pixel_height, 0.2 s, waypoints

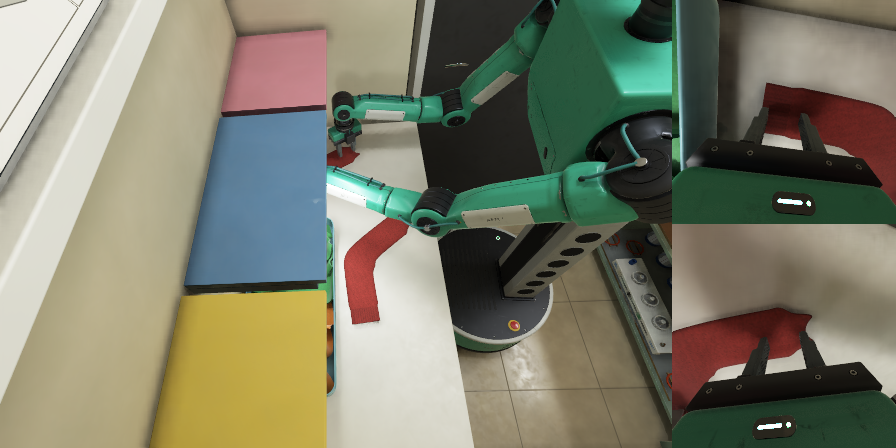R -40 998 891, 0 100 -1, 88 0 47, 45. L -200 993 634, -31 95 1, 4 0 100, 45. Base. Camera 1027, -7 86 50, 100 8 0

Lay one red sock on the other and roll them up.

R346151023500500500500 L299209028 B500500500
